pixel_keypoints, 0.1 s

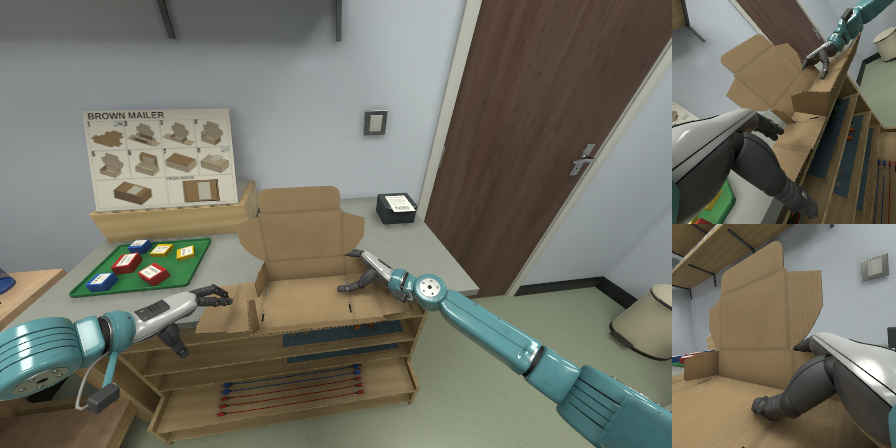R 13 135 600, -87 39 31, -20 -85 49, 64, tips 27 9 125, 21 88 125, 4 89 125. L -273 212 472, 18 62 77, -49 73 -47, 96, tips 15 12 123, 21 -106 124, 4 -107 126. Base. Head -7 34. Camera 1350, 0 -83 -56

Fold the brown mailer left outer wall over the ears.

R544557505506605503499556508t491494500i500499500m500499500 L320630485345697494387617490t500500500i500500500m500500499
